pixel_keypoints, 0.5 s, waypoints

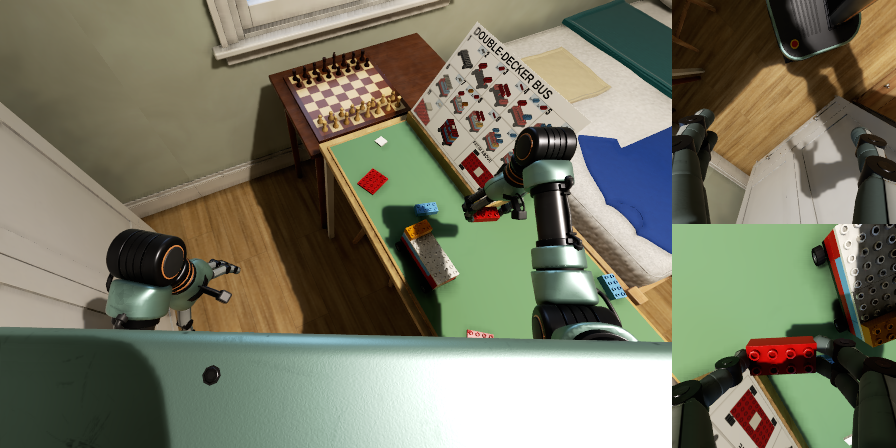R 364 -27 744, -1 46 89, -100 5 -3, 57, tips 0 -39 145, 12 35 146, -12 35 146. L -253 153 619, 0 46 89, -38 82 -43, 126, tips 0 75 145, 12 -74 147, -12 -74 147. Base. Camera 816, 0 -46 -89

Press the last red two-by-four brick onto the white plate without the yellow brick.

R623435538615468541597484524t500532490i500474493m500474493 L350585500 B500500500
